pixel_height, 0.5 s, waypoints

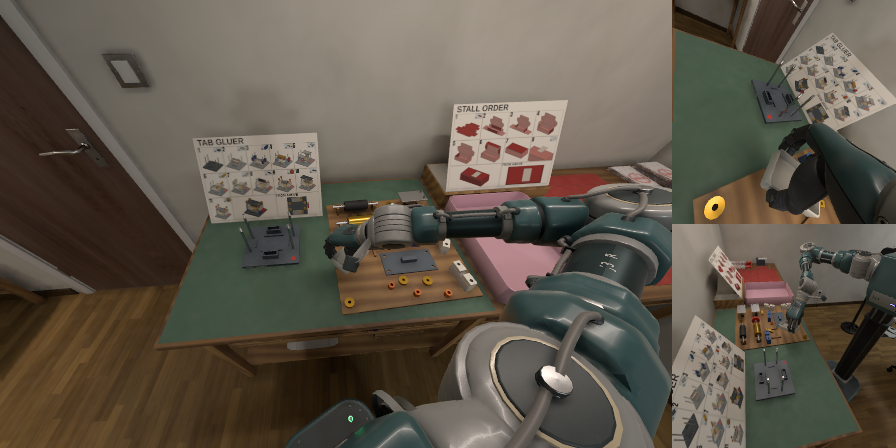R 15 507 338, -1 100 0, -75 -1 66, 55, tips 15 11 124, 24 81 125, 6 81 126, -10 41 59, -22 41 53. Base. Head -30 47. Camera 621, 0 73 68, 100 0 0

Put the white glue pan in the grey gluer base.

R301234159499536500485t501509499i500496500m500497500r500501500l500500499 B500500500
